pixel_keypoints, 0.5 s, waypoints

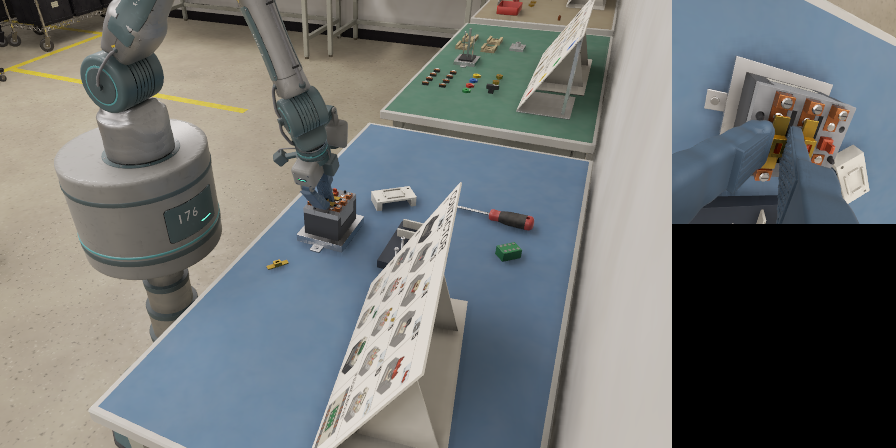R -24 -57 1182, 15 60 79, 39 -77 51, 10. Base. Camera 732, -2 -82 -57

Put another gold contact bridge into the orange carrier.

R478403499485471496492447502 B500500500
